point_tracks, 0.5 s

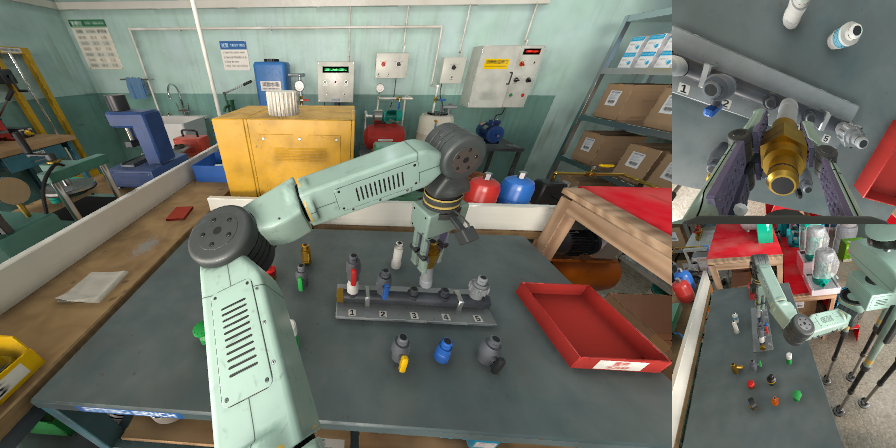R 202 74 534, 9 77 64, 94 -28 20, 33. Base. Camera 515, 0 -84 -54
0: (437.1, 213.7, 0.457)
1: (417.0, 260.8, 0.529)
2: (437.7, 253.3, 0.539)
base: (0.000, 0.000, 0.000)

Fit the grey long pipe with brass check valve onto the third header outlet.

0: (434.5, 207.3, 0.468)
1: (414.8, 255.0, 0.535)
2: (432.8, 253.4, 0.537)
